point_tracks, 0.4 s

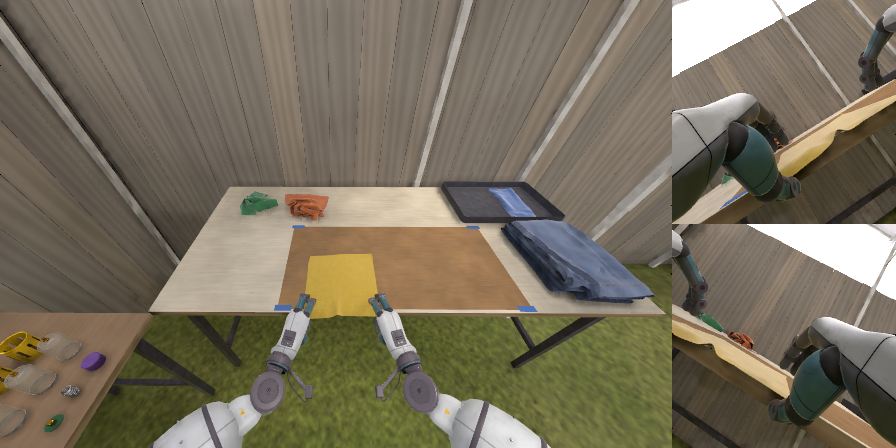R 134 298 762, -19 -5 98, -15 -99 -8, 52, tips 22 21 153, 30 93 155, 6 93 154. L -92 300 762, 19 -5 98, -15 99 8, 54, tips 21 -19 154, 30 -93 154, 6 -94 154. Base. Head 0 42. Camera 1549, 0 -74 -67
0: (389.6, 328.9, 0.644)
1: (375.8, 320.7, 0.764)
2: (373.0, 300.5, 0.759)
3: (0.022, 0.021, 0.153)
4: (0.030, 0.093, 0.155)
5: (0.006, 0.093, 0.154)
10: (295.3, 329.3, 0.644)
11: (306.5, 321.5, 0.765)
12: (309.6, 300.7, 0.759)
13: (0.021, -0.019, 0.154)
14: (0.030, -0.093, 0.154)
15: (0.006, -0.094, 0.154)
base: (0.000, 0.000, 0.000)
head: (-0.001, 0.732)

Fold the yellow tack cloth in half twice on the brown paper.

0: (390.0, 331.9, 0.644)
1: (375.9, 321.5, 0.764)
2: (373.7, 305.1, 0.759)
3: (0.022, 0.027, 0.153)
4: (0.030, 0.084, 0.155)
5: (0.006, 0.085, 0.154)
10: (294.8, 331.7, 0.645)
11: (306.2, 321.7, 0.765)
12: (308.8, 304.7, 0.761)
13: (0.021, -0.026, 0.154)
14: (0.030, -0.086, 0.154)
15: (0.006, -0.086, 0.154)
head: (-0.001, 0.731)
